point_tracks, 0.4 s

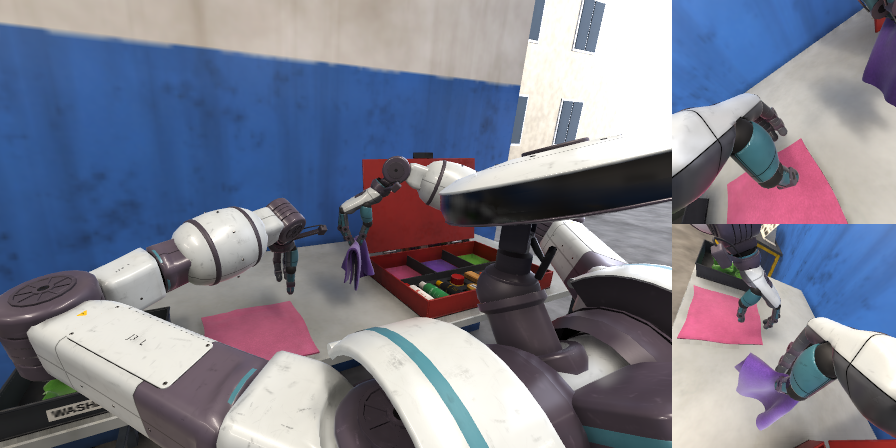R 56 48 1006, -3 96 28, -99 -7 13, 4, tips 21 40 154, 30 65 155, 6 65 155. L -146 169 948, 1 96 29, 35 27 -90, 65, tips 21 -15 154, 30 -101 155, 6 -100 155. Base. Camera 1361, 2 -96 -28
0: (354.5, 201.0, 0.973)
1: (356.5, 238.5, 1.004)
2: (349.0, 238.0, 1.008)
3: (0.021, 0.040, 0.154)
4: (0.030, 0.065, 0.155)
5: (0.006, 0.065, 0.155)
10: (283.8, 241.8, 0.913)
11: (289.2, 286.1, 0.910)
12: (283.1, 273.8, 0.987)
13: (0.021, -0.015, 0.154)
14: (0.030, -0.101, 0.155)
15: (0.006, -0.100, 0.155)
base: (0.000, 0.000, 0.000)

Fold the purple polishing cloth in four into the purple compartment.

0: (355.0, 200.3, 0.976)
1: (356.6, 237.7, 1.007)
2: (350.3, 237.2, 1.011)
3: (0.023, 0.057, 0.149)
4: (0.029, 0.055, 0.151)
5: (0.006, 0.060, 0.152)
10: (283.8, 241.8, 0.913)
11: (289.3, 286.1, 0.910)
12: (283.1, 273.8, 0.986)
13: (0.021, -0.014, 0.153)
15: (0.006, -0.101, 0.155)
